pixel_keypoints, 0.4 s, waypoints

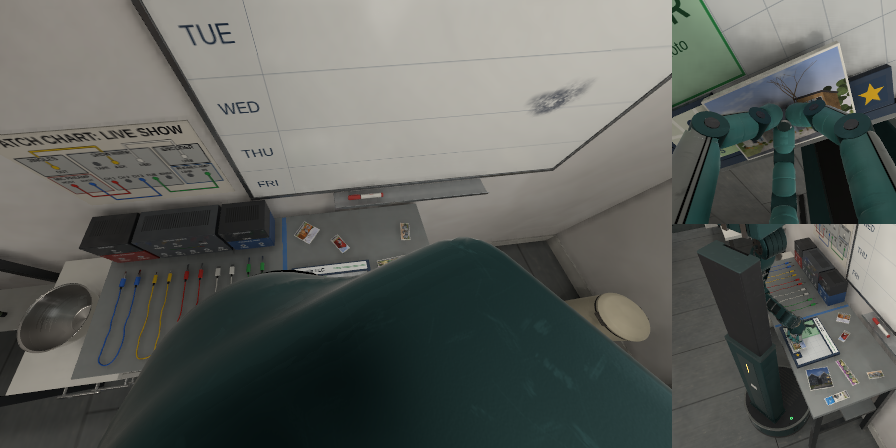R 2 317 757, 0 47 89, 69 64 -34, 5, tips 0 -10 151, 9 5 152, -10 5 152. Base. Head -39 63. Camera 1686, 0 -46 -89

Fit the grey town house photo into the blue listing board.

R499632506494629513505649497t500529479i463479464m537479464 B500500500
